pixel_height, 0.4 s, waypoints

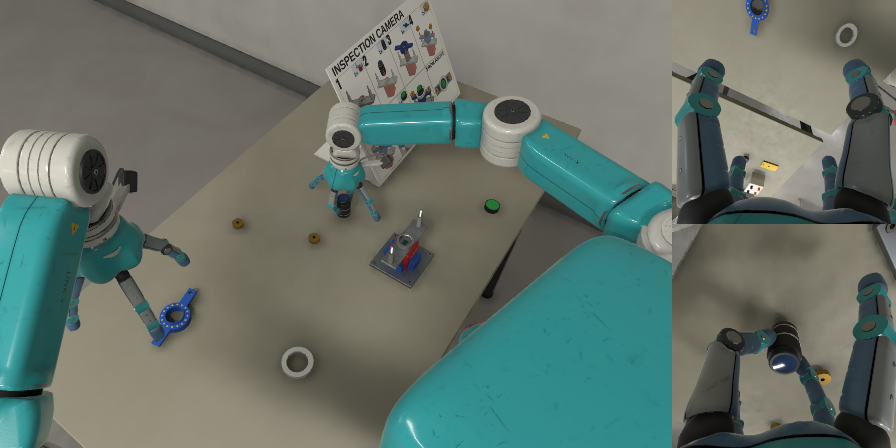R 15 849 736, 0 100 0, -55 0 -83, 26, tips 0 -19 123, 83 0 118, 0 20 123, -83 0 118. L -258 554 336, 0 100 0, 78 0 62, 126, tips 0 73 123, 73 0 123, 0 -73 123, -73 0 123. Camera 897, 0 78 62, 100 0 0

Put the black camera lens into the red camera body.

R343191078500491500485t500513494i495500502m500480490r505500502 L129289342500500500500
